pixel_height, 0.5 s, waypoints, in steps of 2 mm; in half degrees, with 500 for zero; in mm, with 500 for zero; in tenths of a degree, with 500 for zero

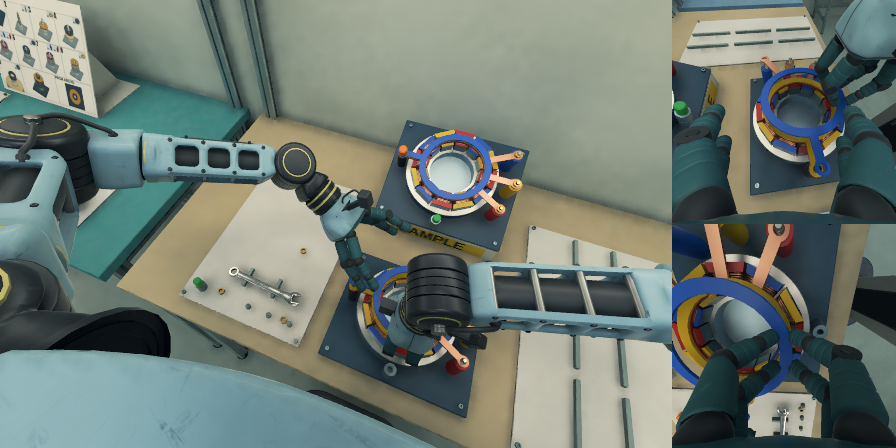R 115 545 137, 2 100 5, -38 5 -92, 7, tips 18 -11 131, 19 12 131, -19 12 131, -19 -11 131. L 84 499 265, 71 57 -42, -51 0 -86, 112, tips 18 66 131, 19 -66 131, -19 -66 131, -19 66 131. Base. Camera 1529, 0 83 55, 100 0 0

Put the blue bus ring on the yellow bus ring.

R403333491502501499493t500517493i500473485m500473485r500527484 L382253515500500500500i500500500m500500500r500500500 B500500500
